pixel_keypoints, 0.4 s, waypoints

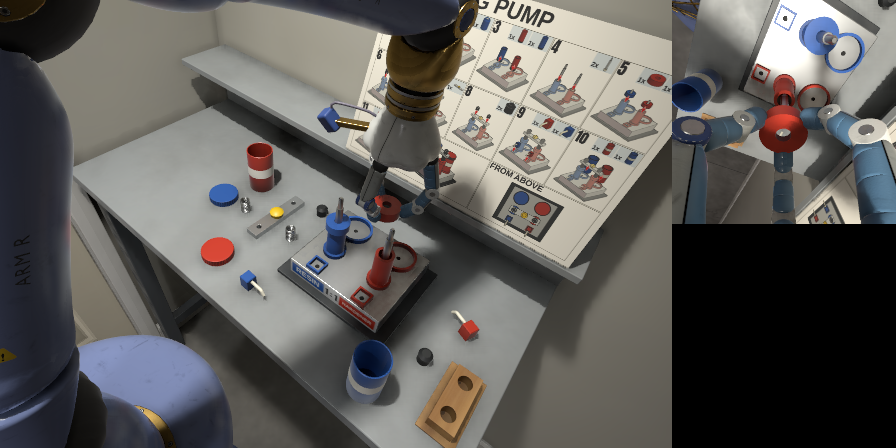R 69 -27 537, -9 68 73, 66 -50 55, 33, tips 0 -24 145, 20 12 146, -22 12 146. Base. Camera 589, 8 -68 -73

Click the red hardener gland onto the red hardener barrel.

R576386532549500536566480519t500526485i466480475m535481476
